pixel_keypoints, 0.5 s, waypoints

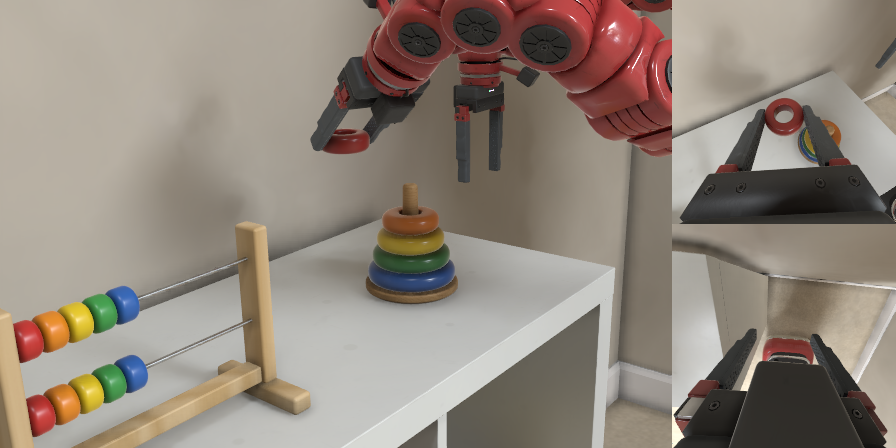R 232 -89 1323, 5 95 30, 67 -25 70, 80. L 11 -100 935, -33 39 86, 90 -16 41, 54. Camera 384, -4 -95 -30

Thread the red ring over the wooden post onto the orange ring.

R642306500 L583316528590389521537395545
